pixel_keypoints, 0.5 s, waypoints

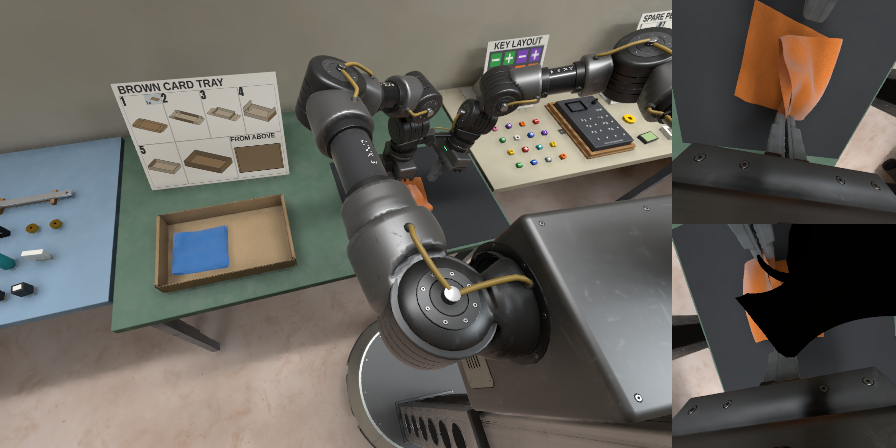R 282 -138 922, -28 58 77, -25 -81 52, 0. L 163 -112 906, -2 55 83, 25 81 -53, 2. Base. Camera 1606, 4 -48 -88

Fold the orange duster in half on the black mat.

R604374578586426565583417570 L552387578548434569546430564 B500500500
